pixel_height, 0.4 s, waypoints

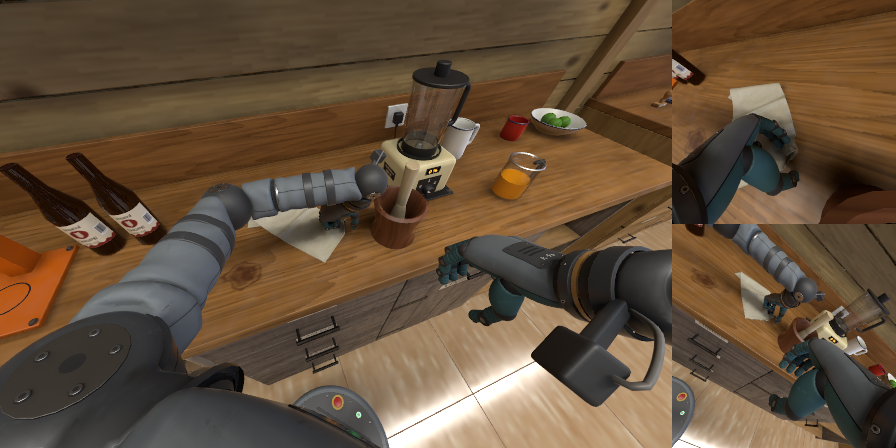R 178 307 130, 0 100 0, -34 0 94, 44, tips 15 18 124, 21 76 125, 4 76 125, -12 77 122, -27 79 109. L 19 468 401, 22 97 8, 89 -17 -42, 42, tips 15 -18 124, 24 -75 126, 7 -75 125, -10 -40 66, -21 -39 59. Camera 492, 0 76 65, 100 0 0

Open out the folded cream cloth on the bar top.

R460293186500500500501t500500500i500500500m500500500r500500500l500500500 L338225046500500500501t500500500i500499500m500501500r500500500l501500499
